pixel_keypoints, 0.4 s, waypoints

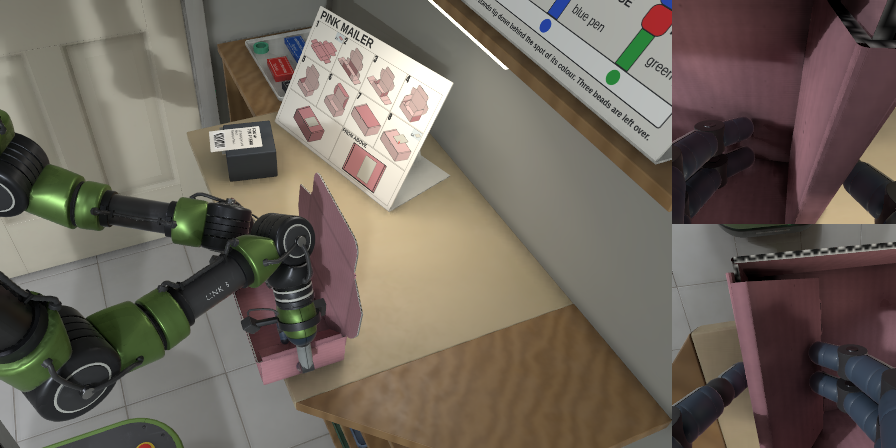R -67 211 1087, -6 61 79, -34 -76 56, 38, tips 0 -30 145, 12 26 146, -12 25 146. L -107 92 1238, 41 58 70, -33 -62 71, 41, tips 0 29 146, 12 -29 147, -12 -28 147. Base. Camera 961, 1 -71 -70

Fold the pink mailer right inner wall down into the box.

R455649497460710506455687492t500517495i500488497m500485496 L413522503439556505449591503t500501500i500490503m500500500 B500500500
